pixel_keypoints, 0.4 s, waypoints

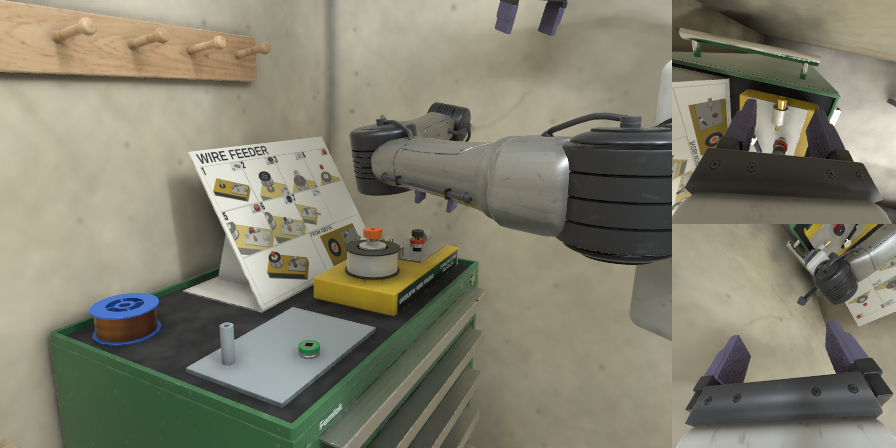R 361 -375 978, -12 84 53, -93 10 -37, 94. L 218 -52 1122, -4 88 47, 84 29 -46, 63. Base. Camera 351, -1 -97 -23

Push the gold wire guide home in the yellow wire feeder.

R709119502711207501664202501 L610352485622440485583425488 B500500500
